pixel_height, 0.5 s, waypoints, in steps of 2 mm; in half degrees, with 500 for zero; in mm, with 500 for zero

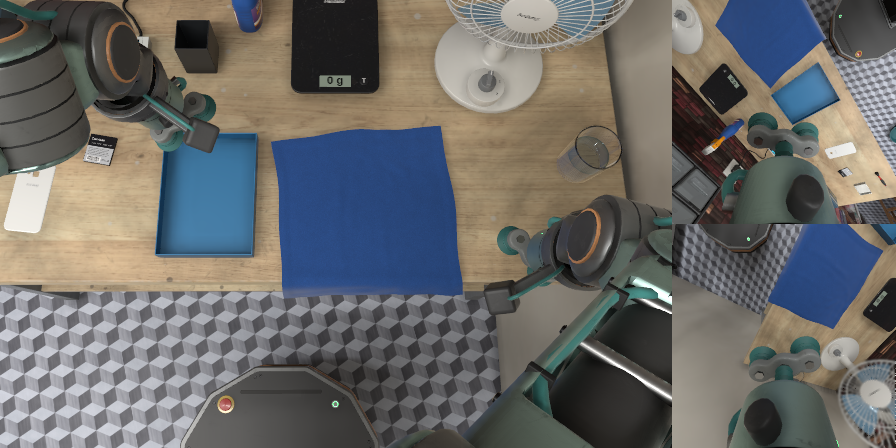R 217 580 108, -4 99 15, -69 -14 71, 40. L -163 541 251, 14 98 14, -76 20 -62, 40. Camera 1809, 1 97 24, 100 -1 0

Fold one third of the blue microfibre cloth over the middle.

R481239567510589524500 L240170582499427468500
